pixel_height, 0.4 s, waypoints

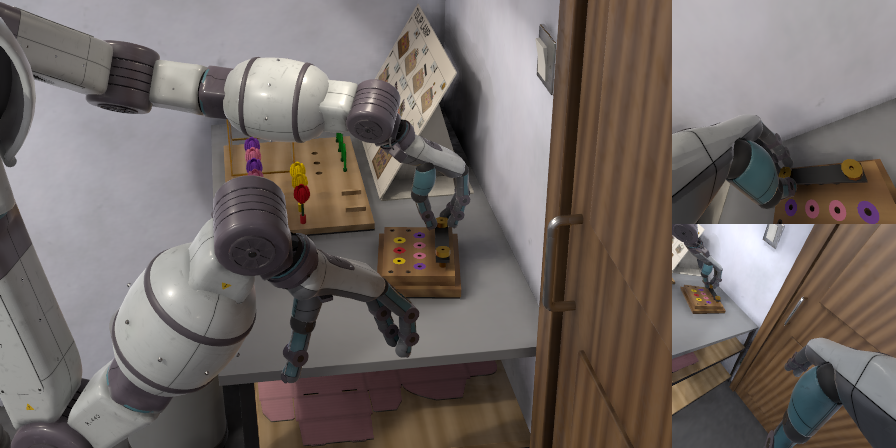R -15 811 1117, 0 100 0, 91 0 42, 119, tips 21 -13 152, 30 130 154, 6 130 155. L 156 987 1769, 1 100 0, -93 1 -36, 16, tips 25 -40 153, 34 -77 156, 7 -75 154. Base. Camera 1068, -2 49 87, 100 3 0

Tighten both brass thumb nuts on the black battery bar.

R344352257 L439203107500500500510t497505499i499494498m501493500 B500500500
